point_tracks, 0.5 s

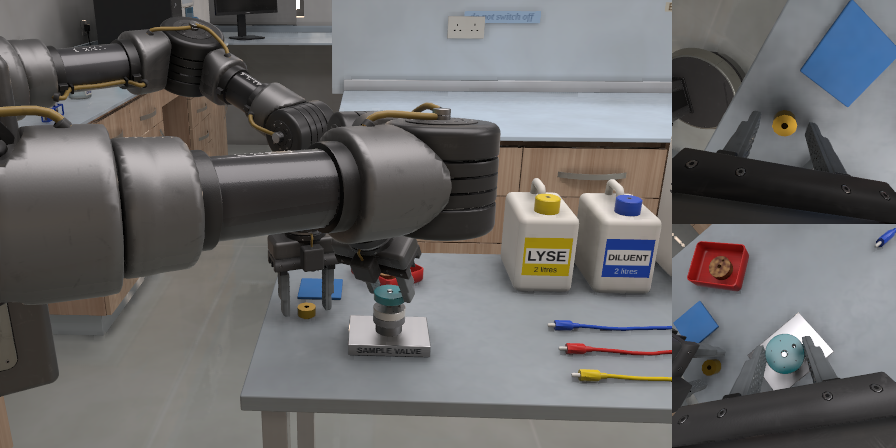R 80 95 1018, 27 64 72, 86 18 -48, 46. L -48 129 1114, 0 94 35, 95 -11 30, 58. Camera 537, 0 -94 -35
0: (370.6, 236.5, 0.932)
1: (369.7, 282.4, 1.034)
2: (410.1, 292.6, 1.002)
10: (304.3, 233.8, 1.072)
11: (328.3, 299.7, 1.126)
12: (282.0, 306.8, 1.102)

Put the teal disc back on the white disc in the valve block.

0: (370.3, 236.8, 0.932)
1: (372.5, 283.3, 1.032)
2: (406.9, 292.0, 1.005)
10: (304.0, 236.0, 1.074)
11: (328.1, 301.6, 1.128)
12: (281.8, 308.8, 1.104)
